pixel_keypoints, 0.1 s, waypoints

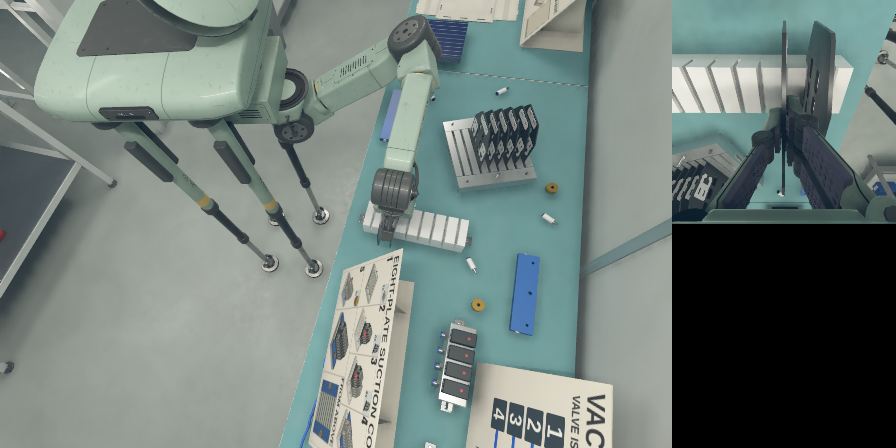R 152 -30 885, 20 14 97, -95 -21 22, 2. Base. Camera 947, -13 -38 -91

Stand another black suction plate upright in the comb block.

R558467499563481500557479498 B500500500
